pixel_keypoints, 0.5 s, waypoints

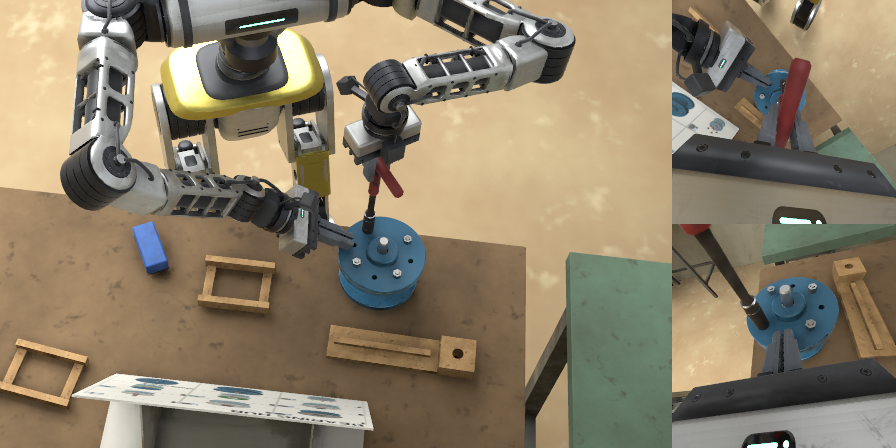R 16 27 1843, 80 33 50, -1 84 -54, 3. L 65 -87 1721, -6 53 84, 88 -37 29, 17. Base. Camera 2466, 6 -53 -84

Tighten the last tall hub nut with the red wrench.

R451490502507515503507535502 L546351499545418497533420501 B500500500
